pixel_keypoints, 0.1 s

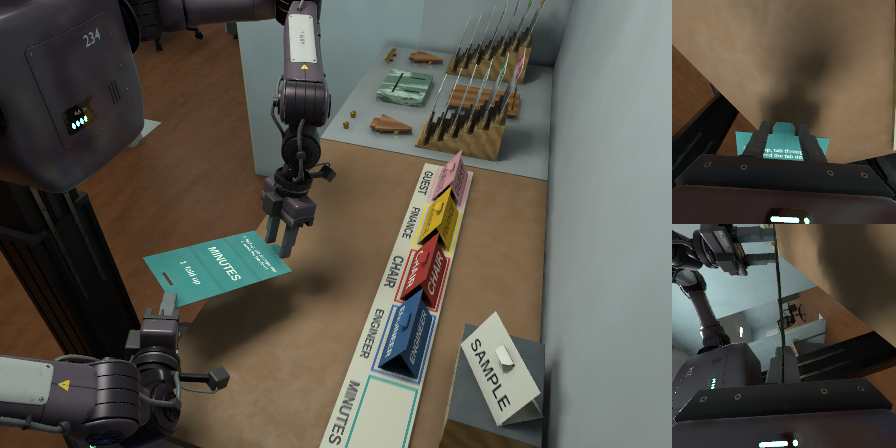R -267 125 801, -13 -56 82, -20 82 53, 0. L -112 39 970, -25 84 49, 60 53 -60, 42. Base. Camera 783, 0 -75 -66

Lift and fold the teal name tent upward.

R320701501333605499333623502 L456448500452541500434515500 B500500500
